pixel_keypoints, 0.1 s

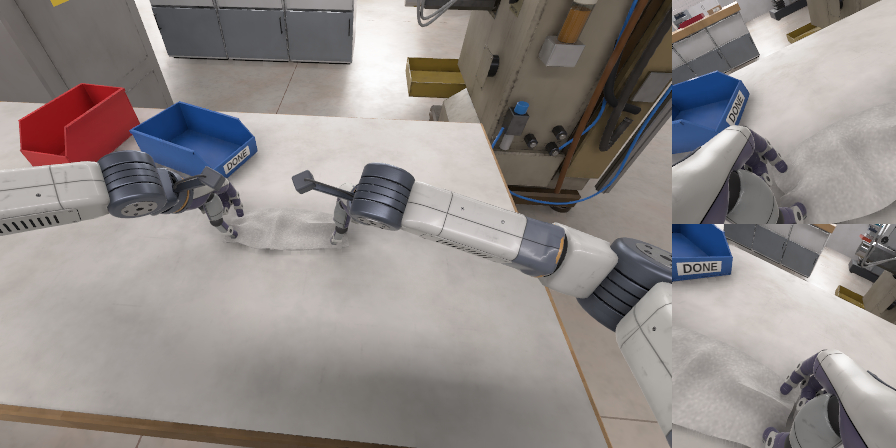R 2 8 631, -27 63 73, 9 -74 67, 24, tips 16 21 124, 16 76 125, 6 44 69, -10 40 61, -21 39 56. L -196 -4 642, 27 66 71, -8 75 -66, 23, tips 17 -21 124, 15 -74 125, 7 -43 72, -10 -41 64, -21 -40 58. Base. Camera 484, 0 -68 -73

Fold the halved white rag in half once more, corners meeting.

R523438505502518506504495500t499501500i499499500m500500498r500501498l500500499 L366429506396512503403484508t498500500i501501500m500500500r500500499l500500500 B500500500
